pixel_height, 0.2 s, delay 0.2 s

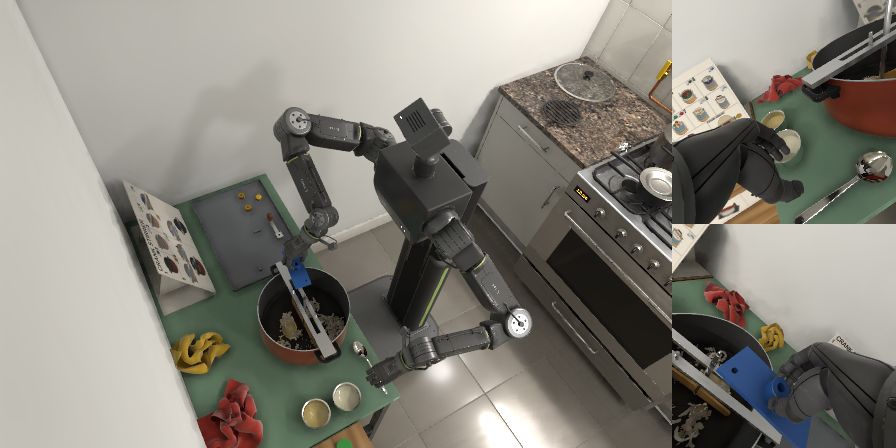R -42 1349 818, 0 100 0, -89 0 -46, 17, tips 13 24 104, 20 55 105, 5 53 105, -9 36 47, -18 35 43. L 220 1497 535, -11 97 21, 88 0 48, 35, tips 13 -15 105, 18 -63 105, 3 -63 105, -10 -64 102, -24 -66 92. Base. Camera 1620, 5 81 59, 100 -6 0

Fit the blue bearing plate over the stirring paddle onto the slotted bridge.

R302282268497495500485t503521493i498487495m500493497r500500500l500500500 L376370123500500500501t500500499i500500500m500500500r500500500l500500500 B500500500
